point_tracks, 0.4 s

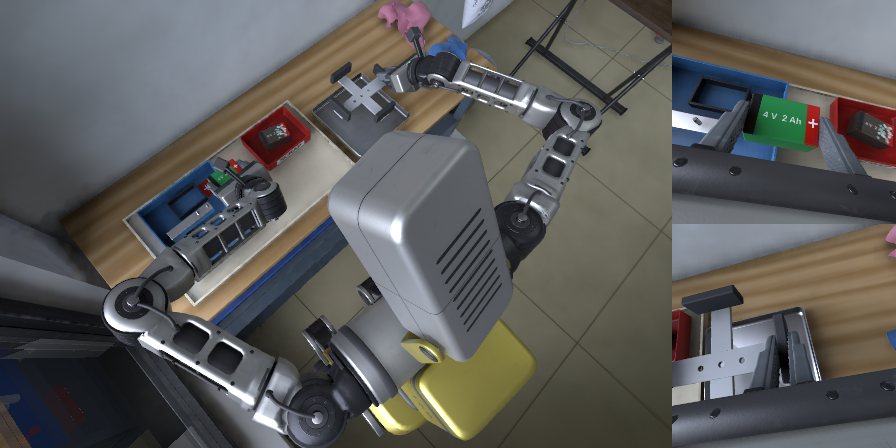R 129 -402 1002, -54 -28 80, 72 -64 27, 11. L -255 -113 873, -59 -33 73, 71 -65 28, 76. Base. Camera 1746, 6 -33 -94
0: (414.8, 71.0, 0.906)
1: (379.1, 76.1, 0.998)
2: (387.1, 70.0, 1.006)
10: (247.7, 188.1, 0.785)
11: (241.9, 162.4, 0.887)
12: (209.6, 187.5, 0.860)
base: (0.000, 0.000, 0.000)

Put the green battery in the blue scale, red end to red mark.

0: (415.0, 70.9, 0.906)
1: (380.7, 75.0, 0.999)
2: (385.8, 71.1, 1.004)
10: (199.5, 201.1, 0.777)
11: (197.5, 174.9, 0.877)
12: (167.1, 197.9, 0.853)
